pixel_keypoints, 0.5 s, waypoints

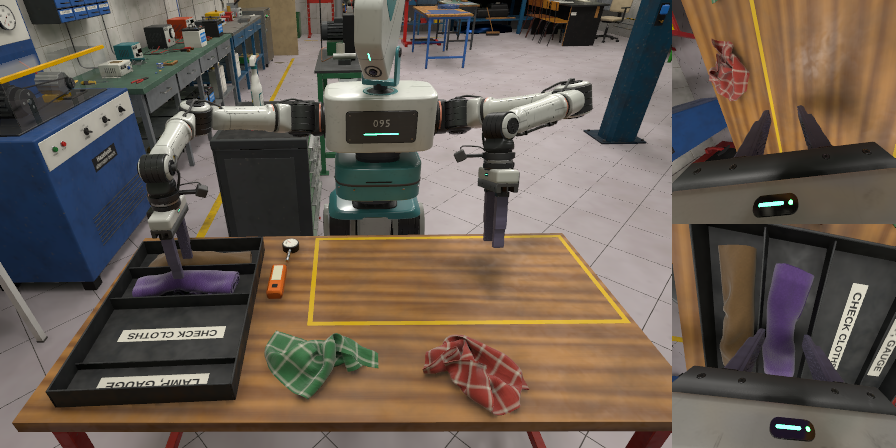R -383 99 1032, 2 85 53, 3 52 -85, 70. L 370 36 969, 2 98 21, 2 -21 98, 50. Base. Camera 1535, -2 -85 -53

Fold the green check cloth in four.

R340471464355527458347553459 L658445499 B500500500
